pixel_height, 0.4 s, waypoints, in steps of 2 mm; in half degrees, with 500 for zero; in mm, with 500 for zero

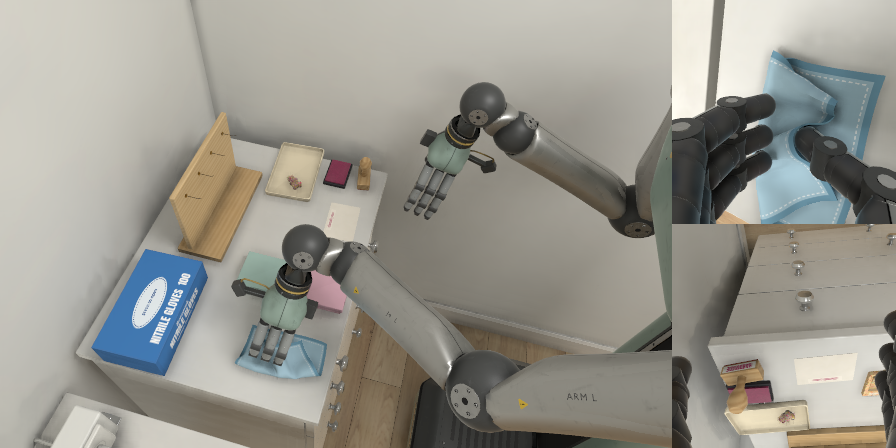R 217 788 683, -24 97 7, -26 0 -97, 126, tips 0 -75 145, 23 74 147, 0 74 147, -23 74 147. L -91 873 348, -29 89 -36, 13 41 90, 14, tips 0 17 145, 23 -15 147, 0 -15 146, -23 -15 147. Camera 1714, 3 81 59, 100 -4 0

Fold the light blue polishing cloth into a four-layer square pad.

R424181463500500500500 L260344420500500500501t500500500i500500500m500500500r500500500
